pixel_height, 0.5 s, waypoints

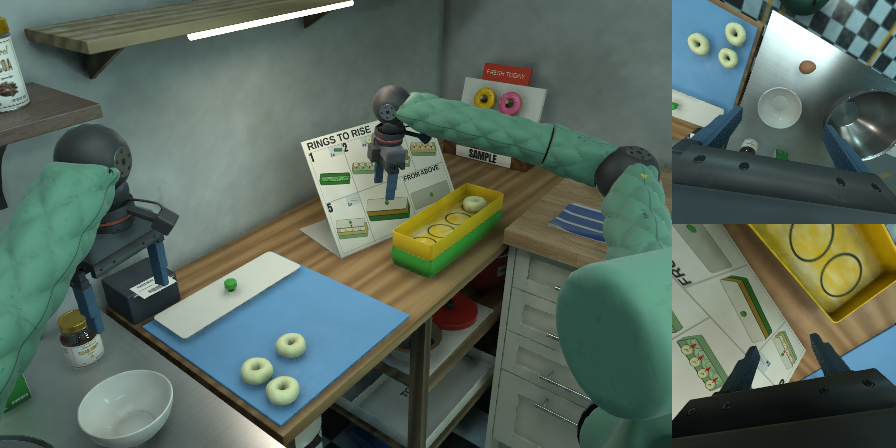R 93 589 1255, -8 99 10, 27 12 -95, 71. L -306 463 649, 0 100 0, -48 0 -88, 110. Base. Camera 759, -2 48 88, 100 4 0

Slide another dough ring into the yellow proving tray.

R322216166499494504500 L129298296 B500500500
